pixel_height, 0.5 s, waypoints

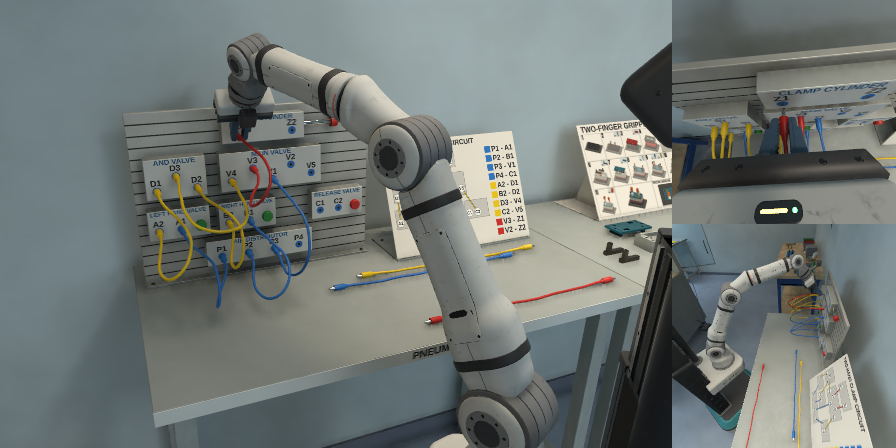R -205 251 1156, -25 75 62, 93 0 37, 13. Base. Camera 606, 0 37 93, 100 0 0

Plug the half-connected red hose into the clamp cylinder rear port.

R237131356500500500488 B500500500
